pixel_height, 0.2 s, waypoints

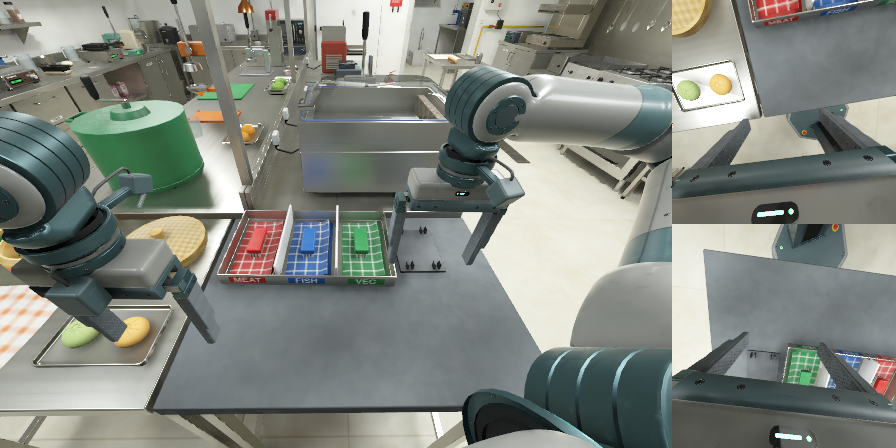R 171 352 316, -1 100 0, -100 -1 2, 128. L -246 358 177, 0 100 1, 100 0 -2, 128. Base. Camera 546, 0 66 75, 100 0 0

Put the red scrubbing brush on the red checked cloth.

R433255194500500499499 L162330188499500500500 B500500500
